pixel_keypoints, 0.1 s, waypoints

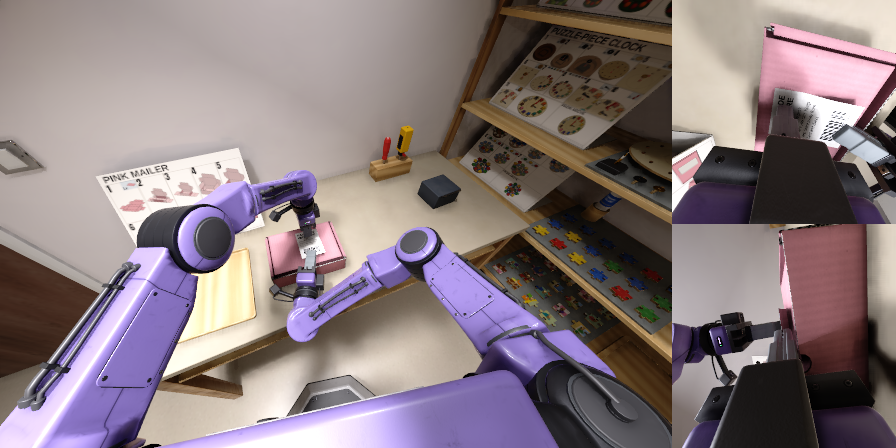R -77 98 708, 3 -71 70, 4 70 71, 0. L -98 30 765, 0 64 76, 33 72 -61, 0. Base. Camera 693, 0 -64 -77

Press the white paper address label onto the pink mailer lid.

R470597500474540492475550506 L467476504471518499470507507 B500500499
